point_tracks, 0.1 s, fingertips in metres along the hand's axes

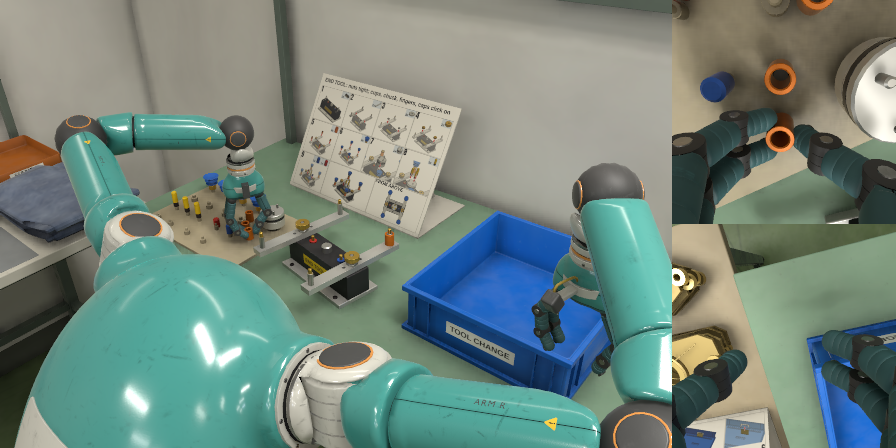R 318 167 835, 5 85 52, -61 -39 69, 51, tips 0 -34 145, 12 34 147, -12 34 147. L -195 12 1428, 4 85 52, 96 -18 21, 8, tips 0 13 145, 12 -13 146, -12 -11 146. Camera 774, -4 -85 -52
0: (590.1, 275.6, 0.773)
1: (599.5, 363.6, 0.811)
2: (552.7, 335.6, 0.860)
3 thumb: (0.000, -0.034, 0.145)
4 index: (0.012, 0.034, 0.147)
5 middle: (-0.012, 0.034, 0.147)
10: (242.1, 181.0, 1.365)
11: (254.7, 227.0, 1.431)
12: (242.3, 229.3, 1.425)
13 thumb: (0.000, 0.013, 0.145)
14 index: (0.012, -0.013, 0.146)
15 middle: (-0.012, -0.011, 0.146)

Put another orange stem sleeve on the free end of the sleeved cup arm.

5 middle: (-0.012, 0.034, 0.146)
10: (240.6, 172.2, 1.354)
11: (251.6, 219.2, 1.419)
12: (242.8, 220.8, 1.415)
13 thumb: (0.000, 0.003, 0.141)
14 index: (0.012, -0.005, 0.143)
15 middle: (-0.012, -0.006, 0.144)
